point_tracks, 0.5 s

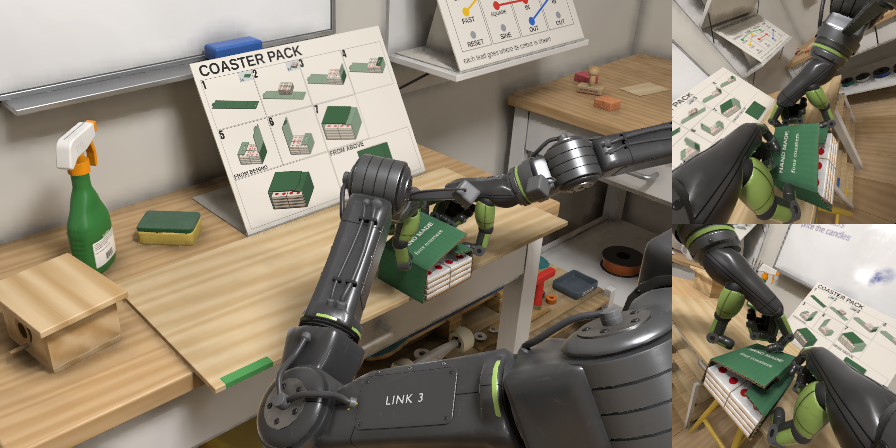R 166 28 1150, -39 83 40, -82 -51 25, 31, tips 16 15 107, 16 78 108, 6 44 74, -10 40 66, -21 39 60. L 107 37 1093, 11 77 63, -17 64 -75, 30, tips 16 -15 107, 16 -78 107, 6 -43 74, -10 -40 66, -22 -39 60. Base. Camera 615, 0 -88 -47
0: (479.6, 174.5, 1.101)
1: (457.3, 249.9, 1.143)
2: (429.0, 232.9, 1.156)
3: (0.016, 0.015, 0.107)
4: (0.016, 0.078, 0.108)
5: (0.006, 0.044, 0.074)
6: (-0.010, 0.040, 0.066)
7: (-0.021, 0.039, 0.060)
10: (404.2, 182.0, 1.018)
11: (406.9, 259.8, 1.074)
12: (410.4, 236.7, 1.112)
13: (0.016, -0.015, 0.107)
14: (0.016, -0.078, 0.107)
15: (0.006, -0.043, 0.074)
16: (-0.010, -0.040, 0.066)
17: (-0.022, -0.039, 0.060)
base: (0.000, 0.000, 0.000)

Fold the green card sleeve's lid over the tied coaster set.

0: (481.9, 176.7, 1.106)
1: (459.5, 251.8, 1.148)
2: (431.4, 234.0, 1.163)
4: (0.015, 0.080, 0.109)
5: (0.006, 0.044, 0.073)
6: (-0.010, 0.040, 0.065)
10: (404.4, 197.4, 1.007)
11: (398.6, 266.6, 1.082)
12: (408.8, 240.8, 1.112)
14: (0.016, -0.078, 0.108)
16: (-0.009, -0.040, 0.066)
17: (-0.021, -0.039, 0.060)
